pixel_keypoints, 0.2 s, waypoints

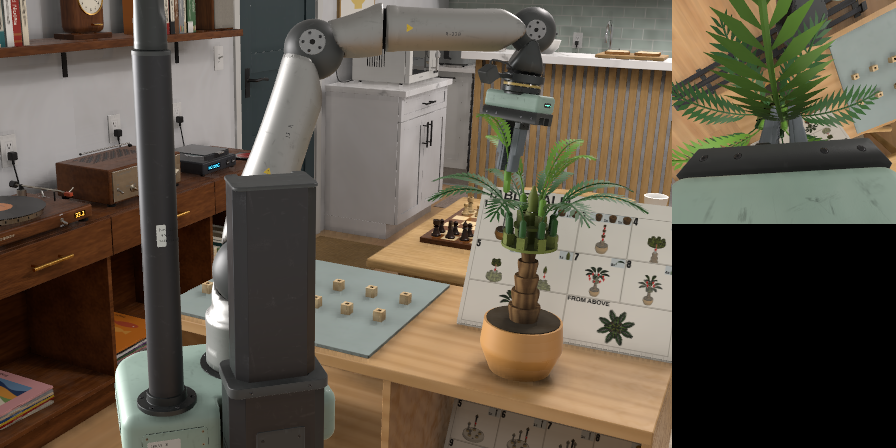R 293 -102 1424, -14 97 18, -66 -23 71, 11. Base. Camera 686, 2 -96 -28

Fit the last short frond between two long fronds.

R697323502689430505679426500 B500500500
